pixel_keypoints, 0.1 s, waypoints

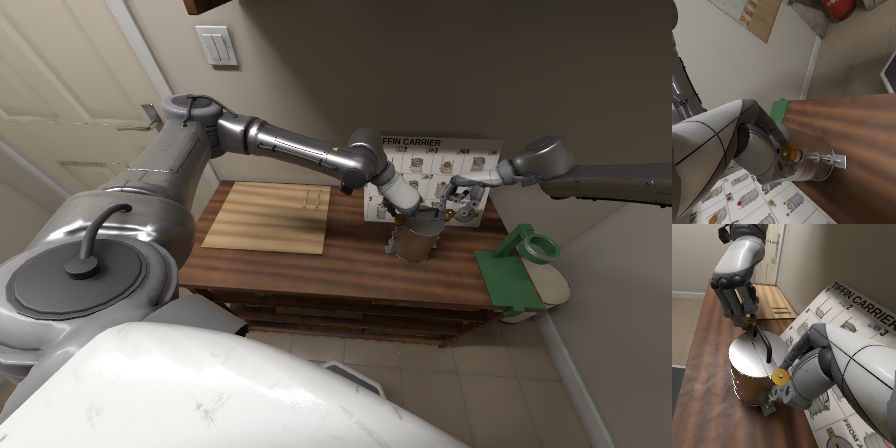R 332 -37 649, -23 80 56, -76 -51 41, 13, tips 15 29 134, 17 68 135, 7 47 77, -11 44 68. L 181 -19 634, 23 38 90, -76 -51 41, 12, tips 15 -30 134, 17 -69 135, 7 -47 75, -11 -44 67. Base. Head 25 51. Camera 658, 0 -63 -78

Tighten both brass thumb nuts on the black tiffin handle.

R641427487616484501610477496t500508498i500492498m500500497r500500498 L561453511560484499566492503t501489497i501509498m500500497r500500497 B501500500 E499499
